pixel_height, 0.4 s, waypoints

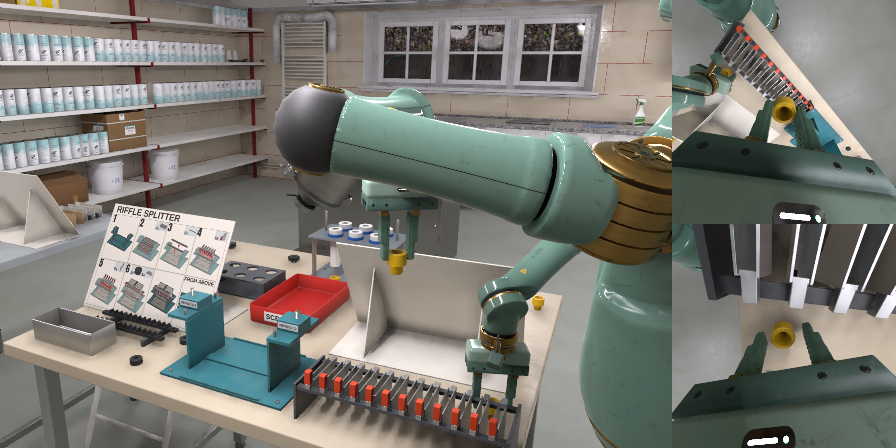R 306 627 966, -1 100 0, -99 -1 11, 50. L 100 289 865, 0 100 0, -99 0 -14, 30. Base. Camera 663, 0 27 96, 100 -1 0

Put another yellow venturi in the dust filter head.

R491402034500500500496 L396250374500500500496 B500500500
